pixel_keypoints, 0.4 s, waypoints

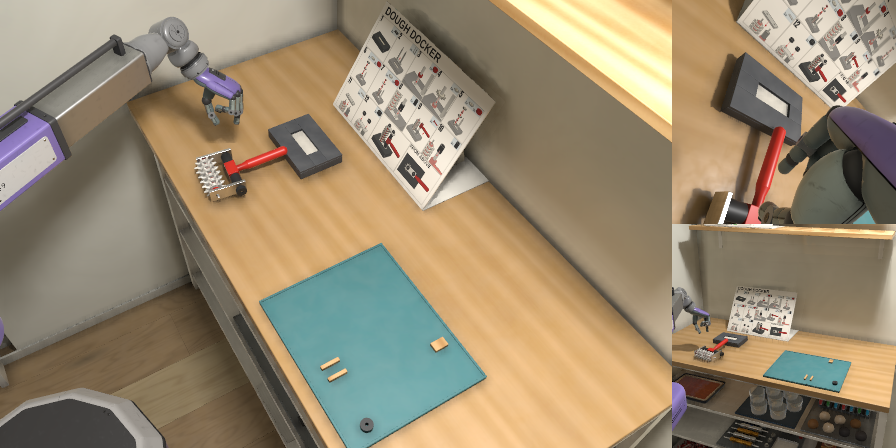R -253 -242 1537, -5 83 56, 99 -2 12, 14, tips 15 25 122, 15 70 123, 6 36 87, -9 31 78, -18 33 71. Base. Camera 1172, 0 -63 -78

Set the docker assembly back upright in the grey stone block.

R399321454387373477405372481t500497500i500503500m500500500r500500500l500500500 B500500500
